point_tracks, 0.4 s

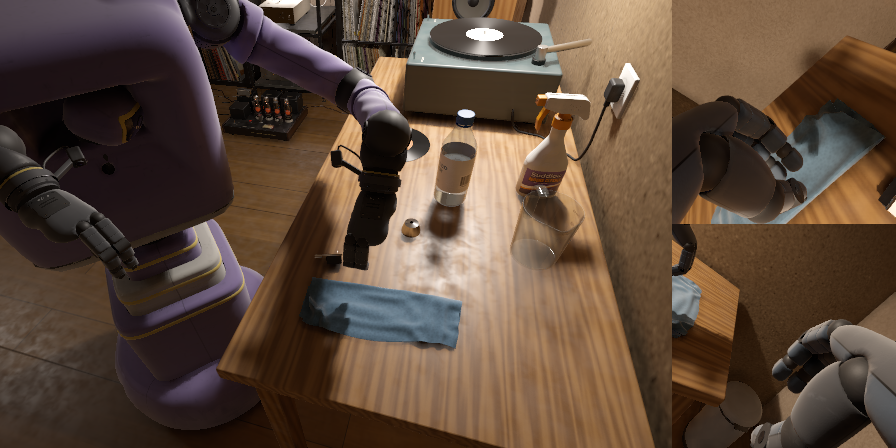R -304 50 538, 31 81 50, 75 12 -65, 41, tips 17 12 106, 26 68 106, 7 68 106. L 40 55 652, 3 73 69, 26 -67 69, 7, tips 17 -29 106, 26 -51 107, 7 -51 107. Camera 566, -4 -72 -69
0: (53.6, 184.1, 0.478)
1: (104.6, 255.4, 0.558)
2: (121.4, 263.4, 0.519)
3: (0.017, 0.012, 0.106)
4: (0.026, 0.068, 0.106)
5: (0.007, 0.068, 0.106)
10: (360.1, 200.5, 0.570)
11: (360.9, 250.1, 0.662)
12: (357.2, 262.1, 0.643)
13: (0.017, -0.029, 0.106)
14: (0.026, -0.051, 0.107)
15: (0.007, -0.051, 0.107)

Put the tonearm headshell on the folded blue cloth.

0: (54.0, 183.2, 0.478)
1: (104.8, 254.7, 0.559)
2: (121.8, 262.6, 0.519)
4: (0.026, 0.069, 0.106)
10: (339.4, 191.4, 0.596)
11: (342.5, 228.9, 0.708)
12: (339.0, 263.6, 0.650)
13: (0.017, -0.001, 0.106)
14: (0.026, -0.079, 0.107)
15: (0.007, -0.078, 0.107)
